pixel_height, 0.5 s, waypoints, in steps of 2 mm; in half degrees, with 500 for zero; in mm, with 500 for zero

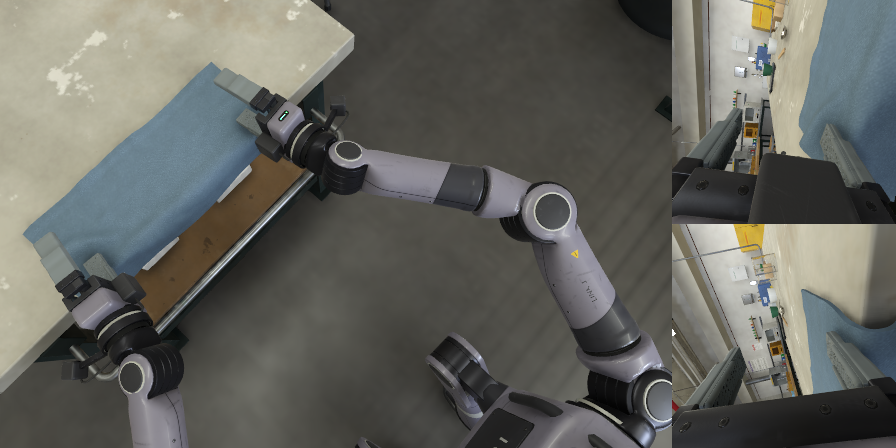R -153 619 352, -80 13 59, 10 99 -9, 93. L -372 618 107, -66 13 74, 9 99 -10, 93. Camera 1521, 0 97 24, 100 0 0

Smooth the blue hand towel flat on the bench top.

R217084448500500500501 L054234450500500500501
